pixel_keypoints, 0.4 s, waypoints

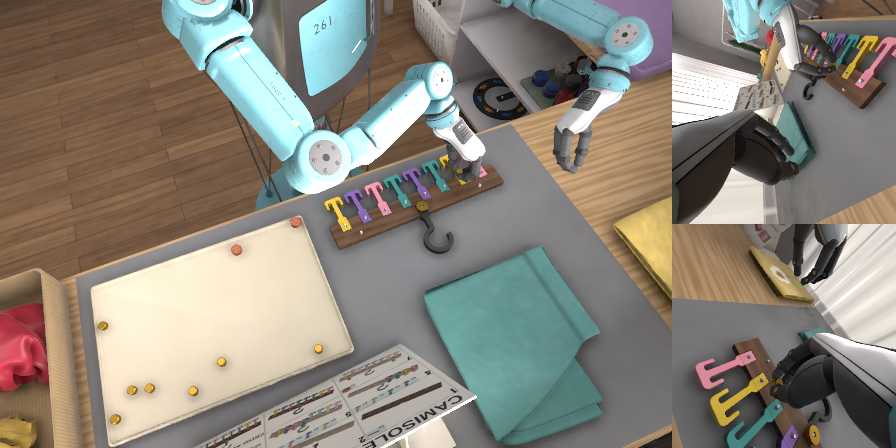R 266 -118 999, 4 49 87, 72 59 -36, 6, tips 15 37 124, 24 58 125, 6 58 125. L 455 -118 887, 21 83 51, 86 -41 31, 10, tips 15 -34 124, 21 -59 125, 4 -59 125. Base. Camera 880, -5 -49 -87

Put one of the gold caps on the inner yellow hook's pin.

R638364515623414512629423513t502517494i498491497m500491496 L738317500741402501728412499t500500500i500500500m500500500 B500500500
